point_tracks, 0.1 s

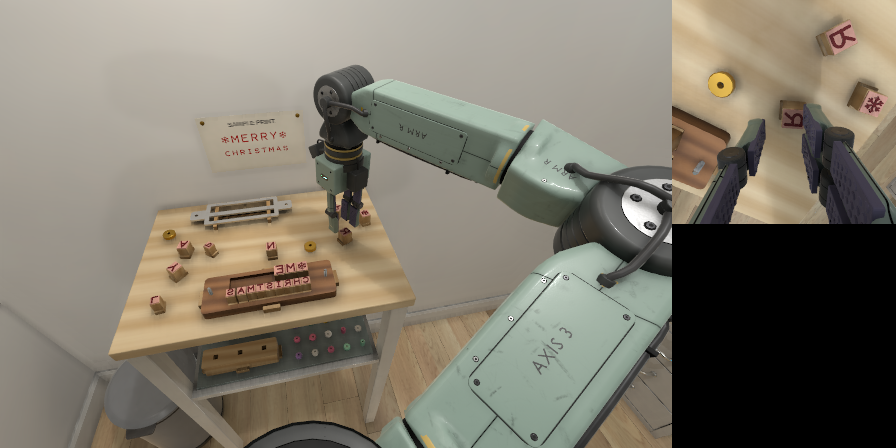R 12 -10 606, 0 73 69, 76 -44 47, 31. Base. Camera 475, 0 -73 -68
0: (342.1, 167.4, 0.524)
1: (331.4, 223.8, 0.594)
2: (350.3, 212.9, 0.618)
base: (0.000, 0.000, 0.000)

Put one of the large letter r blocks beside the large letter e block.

0: (345.9, 168.9, 0.533)
1: (334.4, 223.9, 0.605)
2: (354.0, 213.9, 0.626)
